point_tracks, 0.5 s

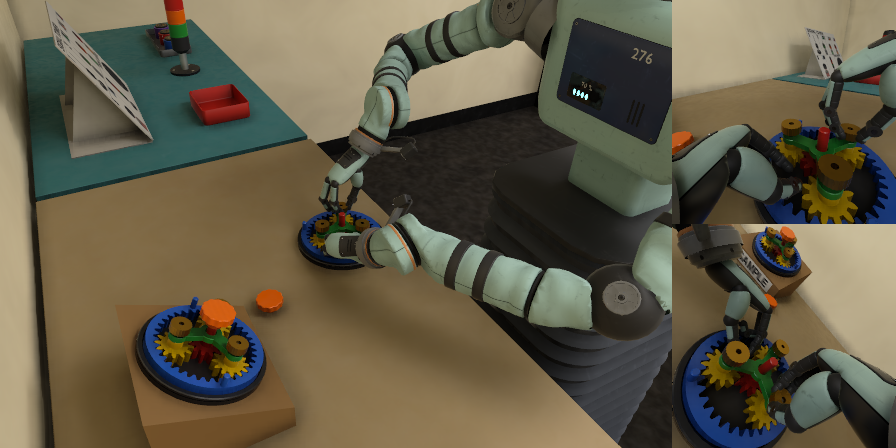R 14 -32 999, 0 80 60, -86 30 -40, 10, tips 13 30 103, 19 49 104, 3 55 105. L 13 44 954, 3 17 99, 100 3 -4, 2, tips 13 -29 105, 13 -52 106, 5 -36 63. Base. Camera 620, 0 -80 -60
0: (342.9, 150.5, 0.928)
1: (349.2, 204.0, 1.005)
2: (335.9, 208.5, 0.993)
3: (0.013, 0.030, 0.103)
4: (0.019, 0.049, 0.104)
5: (0.003, 0.055, 0.105)
10: (340.8, 238.1, 0.836)
11: (348.2, 247.5, 0.954)
12: (335.9, 247.1, 0.954)
13: (0.013, -0.029, 0.105)
14: (0.013, -0.052, 0.106)
15: (0.005, -0.036, 0.063)
base: (0.000, 0.000, 0.000)

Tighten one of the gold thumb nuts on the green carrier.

0: (340.8, 150.9, 0.929)
1: (349.9, 204.9, 1.004)
2: (330.2, 208.2, 0.995)
3: (0.011, 0.023, 0.104)
4: (0.019, 0.055, 0.105)
5: (0.004, 0.059, 0.105)
10: (339.0, 238.3, 0.836)
11: (347.7, 247.9, 0.954)
12: (334.1, 247.5, 0.955)
13: (0.008, -0.027, 0.105)
14: (0.013, -0.050, 0.106)
15: (0.006, -0.037, 0.063)
